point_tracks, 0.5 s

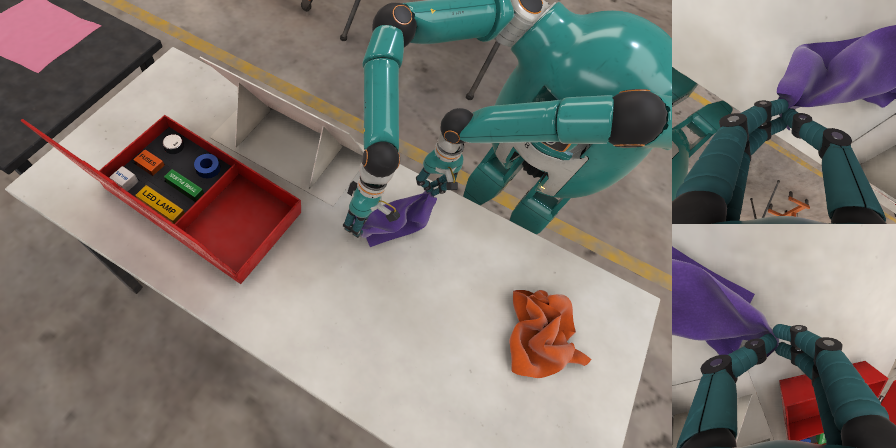R 47 13 1068, -19 60 78, -55 59 -59, 0, tips 0 -16 143, 12 -4 144, -12 -3 145. L 243 -92 1121, -4 47 88, -99 7 -8, 0, tips 0 6 145, 12 -4 146, -12 -3 146. Base. Camera 1041, 6 -47 -88
0: (366.4, 195.7, 0.975)
1: (356.6, 225.7, 1.074)
2: (352.2, 230.7, 1.062)
3: (0.000, -0.016, 0.143)
4: (0.012, -0.004, 0.144)
5: (-0.012, -0.003, 0.145)
10: (443.4, 158.3, 1.015)
11: (427.5, 186.8, 1.120)
12: (435.2, 186.3, 1.122)
13: (0.000, 0.006, 0.145)
14: (0.012, -0.004, 0.146)
15: (-0.012, -0.003, 0.146)
base: (0.000, 0.000, 0.000)

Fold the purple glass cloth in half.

0: (394.5, 160.0, 0.937)
1: (383.5, 192.7, 1.040)
2: (379.4, 197.9, 1.029)
3: (0.000, 0.008, 0.131)
4: (0.012, -0.020, 0.134)
5: (-0.012, -0.021, 0.134)
10: (501.9, 141.2, 0.912)
11: (477.9, 174.6, 1.017)
12: (486.6, 175.9, 1.016)
13: (0.000, -0.022, 0.126)
14: (0.012, 0.018, 0.134)
15: (-0.012, 0.018, 0.134)
